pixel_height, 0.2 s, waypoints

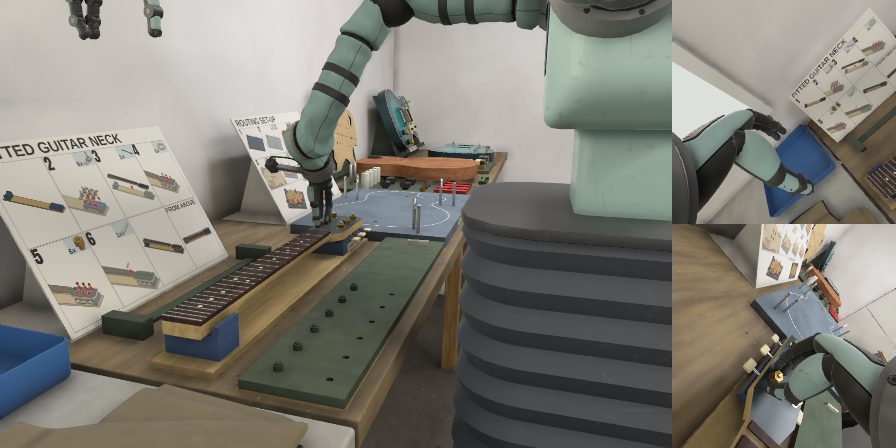R -33 270 1134, 0 100 0, 29 0 96, 20, tips 13 24 104, 20 56 105, 5 56 106. L -227 -60 630, 0 100 0, 94 0 -34, 70, tips 12 2 105, 18 -80 105, 3 -81 105. Base. Camera 329, 0 24 97, 100 0 0

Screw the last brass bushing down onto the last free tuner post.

R320220058500486500502t500500500i500500500m500500500 L120026389t500500500i500500500m500500500 B500500500
